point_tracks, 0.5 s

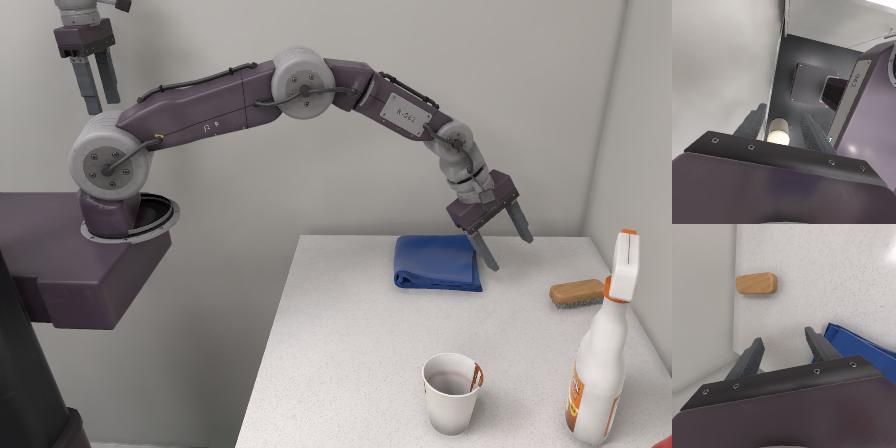R 315 47 993, 53 71 47, -78 62 -7, 71. L -442 -231 1033, 5 87 49, -13 49 -86, 59. Camera 1529, -5 -87 -49
0: (481.3, 200.7, 0.936)
1: (526.3, 232.9, 0.996)
2: (488.7, 264.0, 0.990)
10: (85.1, 36.1, 0.974)
11: (92.2, 108.1, 0.999)
12: (112.8, 95.5, 1.067)

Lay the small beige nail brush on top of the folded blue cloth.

0: (494.5, 225.7, 0.913)
1: (541.8, 243.6, 0.978)
2: (528.9, 285.0, 0.943)
10: (85.1, 36.1, 0.974)
11: (92.1, 108.1, 0.999)
12: (112.7, 95.5, 1.067)
